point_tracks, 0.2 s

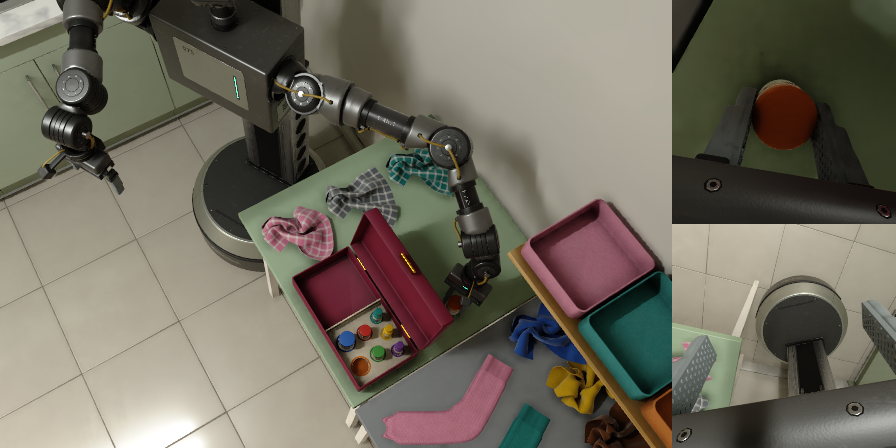R -543 -109 1501, -3 40 91, -86 -48 18, 110. L 324 215 1786, -22 61 76, -79 -57 22, 41. Base. Camera 1753, 3 -40 -91
0: (80.4, 148.9, 1.391)
1: (119.9, 188.9, 1.490)
2: (74.8, 162.2, 1.513)
10: (471.0, 278.4, 1.694)
11: (444.9, 295.6, 1.792)
12: (463.6, 309.0, 1.779)
base: (0.000, 0.000, 0.000)

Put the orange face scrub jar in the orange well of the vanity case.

0: (80.3, 148.8, 1.391)
1: (119.8, 188.9, 1.490)
2: (74.8, 162.2, 1.513)
10: (471.0, 278.4, 1.693)
11: (451.1, 300.0, 1.787)
12: (457.5, 304.6, 1.783)
